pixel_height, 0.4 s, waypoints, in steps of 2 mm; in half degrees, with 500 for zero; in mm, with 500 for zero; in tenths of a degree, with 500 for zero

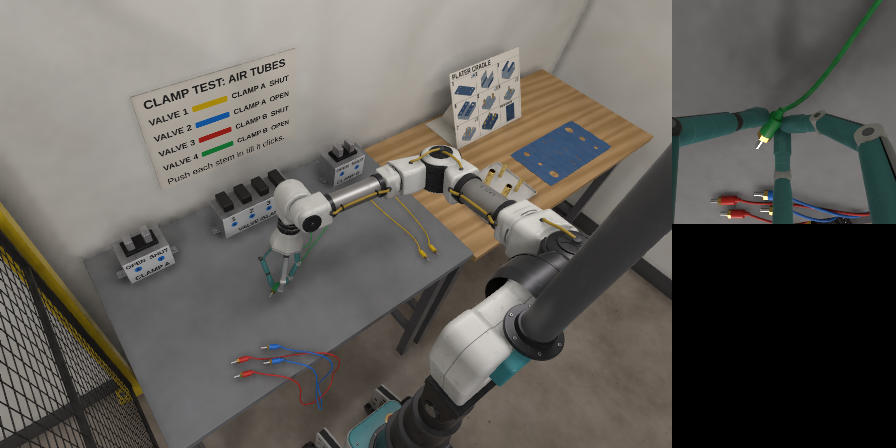R -71 1051 613, -11 96 -27, 92 0 -40, 6, tips 0 -21 199, 3 1 199, -5 1 200. Base. Camera 1955, 6 78 63, 100 -8 0

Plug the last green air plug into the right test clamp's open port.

R278279470500500500507t500510497i486492493m518491492 B500500500
